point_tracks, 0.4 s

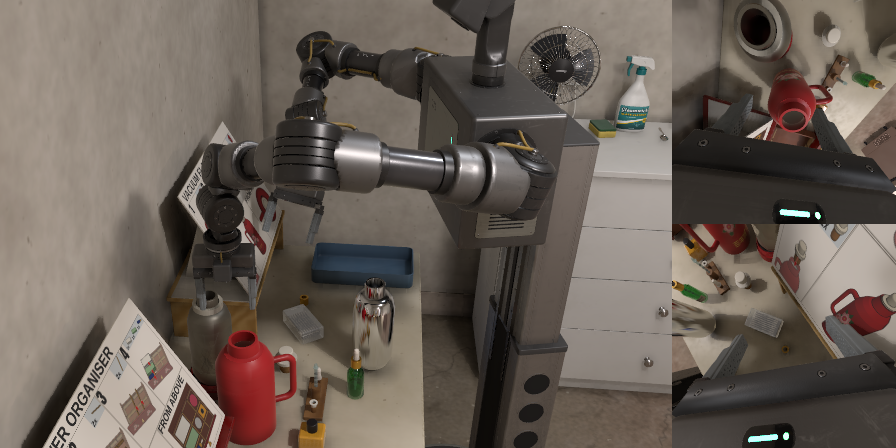R -115 21 1735, -27 96 -3, -89 -24 39, 110. L -208 150 1391, -1 87 50, 100 -1 3, 83. Base. Camera 1955, 1 -87 -50
0: (300.8, 183.6, 1.738)
1: (310.8, 238.5, 1.709)
2: (264.0, 225.2, 1.760)
10: (222.3, 248.2, 1.331)
11: (253.7, 300.8, 1.393)
12: (199.6, 301.6, 1.389)
base: (0.000, 0.000, 0.000)

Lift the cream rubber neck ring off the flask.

0: (301.0, 183.5, 1.738)
1: (311.0, 238.4, 1.709)
2: (264.2, 225.1, 1.760)
10: (207.3, 231.4, 1.373)
11: (237.7, 283.2, 1.435)
12: (186.7, 283.9, 1.431)
